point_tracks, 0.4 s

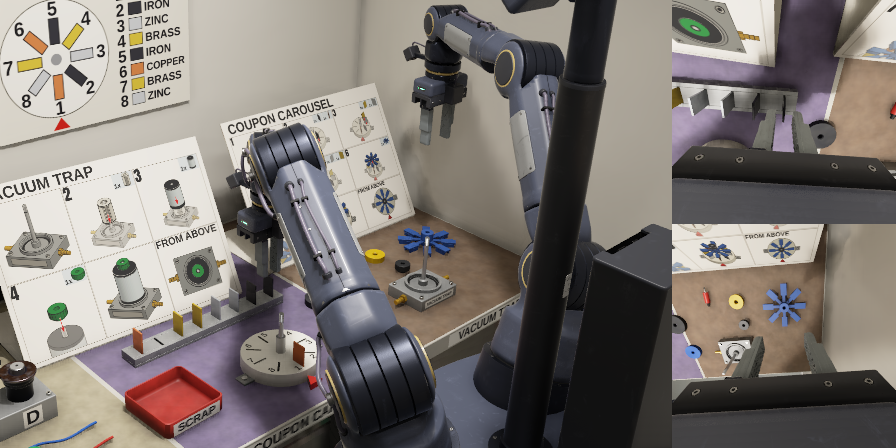R 196 -176 1904, -5 89 45, 71 -28 64, 50. L -121 77 1739, -5 90 44, 72 -28 64, 20. Base. Camera 930, 5 -89 -45
0: (440.5, 75.4, 1.850)
1: (422.8, 137.8, 1.881)
2: (445.7, 129.9, 1.926)
10: (268.8, 205.8, 1.686)
11: (276.2, 262.6, 1.752)
12: (259.4, 269.3, 1.726)
base: (0.000, 0.000, 0.000)

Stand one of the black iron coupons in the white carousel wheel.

0: (440.4, 75.4, 1.850)
1: (422.9, 137.8, 1.881)
2: (445.7, 129.9, 1.926)
10: (268.6, 209.0, 1.688)
11: (275.8, 265.5, 1.754)
12: (259.0, 272.3, 1.729)
